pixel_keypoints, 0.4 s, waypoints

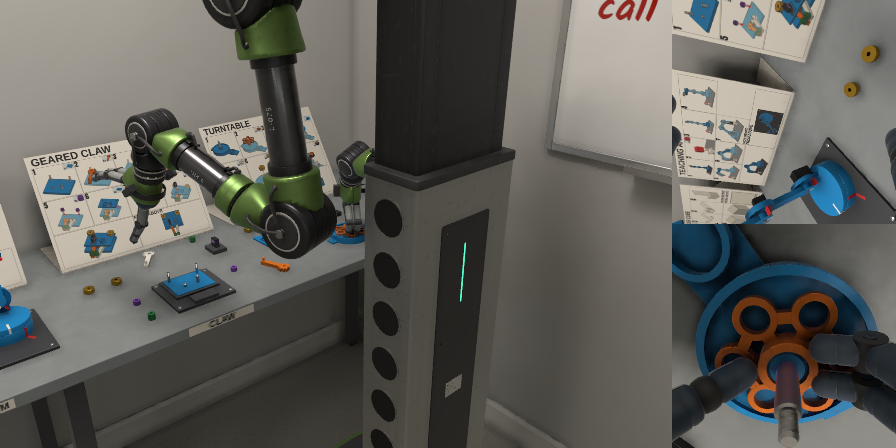R 39 14 1671, 0 92 40, 15 39 -91, 29, tips 0 -24 130, 12 22 130, -12 23 130. L -460 -37 1265, -68 33 66, 47 88 3, 126, tips 0 75 145, 12 -74 147, -12 -74 147. Base. Camera 692, -1 -92 -39

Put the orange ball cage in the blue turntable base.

R513446499511502497514510501t500501500i500500500m500500500 L309441500 B500500500
